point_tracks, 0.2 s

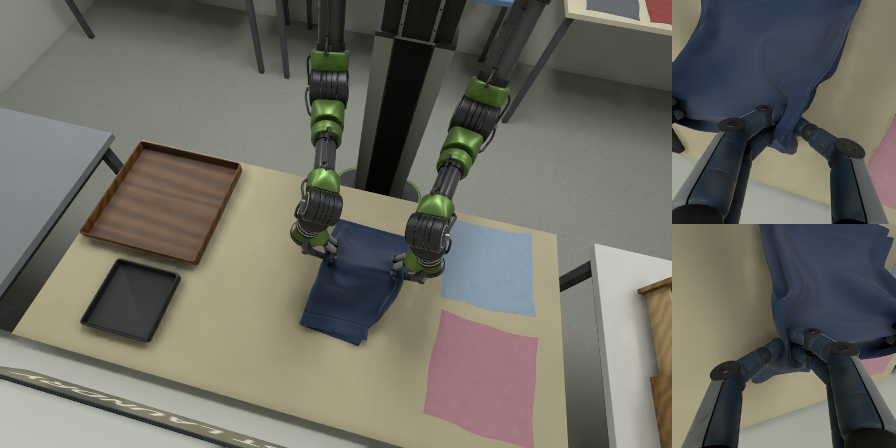R -30 85 952, 30 51 80, 95 -9 -30, 2, tips 0 -8 144, 12 10 146, -12 12 147. L 169 133 931, -36 35 87, 84 52 13, 0, tips 0 13 143, 12 -2 144, -12 -1 146. Base. Camera 1016, 3 -47 -88
0: (307.9, 232.4, 0.855)
1: (320.2, 254.3, 0.955)
2: (327.7, 253.8, 0.948)
3: (0.000, -0.008, 0.144)
4: (0.012, 0.010, 0.146)
5: (-0.012, 0.012, 0.147)
10: (424.3, 261.3, 0.827)
11: (401.4, 274.6, 0.933)
12: (395.3, 270.9, 0.930)
13: (0.000, 0.013, 0.143)
14: (0.012, -0.002, 0.144)
15: (-0.012, -0.001, 0.146)
base: (0.000, 0.000, 0.000)

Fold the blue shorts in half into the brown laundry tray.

0: (307.2, 226.7, 0.831)
1: (320.3, 250.0, 0.930)
2: (327.3, 249.5, 0.924)
3: (0.000, 0.017, 0.129)
4: (0.012, -0.010, 0.136)
5: (-0.012, -0.010, 0.136)
10: (427.6, 256.6, 0.803)
11: (403.7, 271.1, 0.908)
12: (397.4, 267.2, 0.905)
13: (0.000, -0.009, 0.131)
14: (0.012, 0.014, 0.135)
15: (-0.012, 0.019, 0.134)
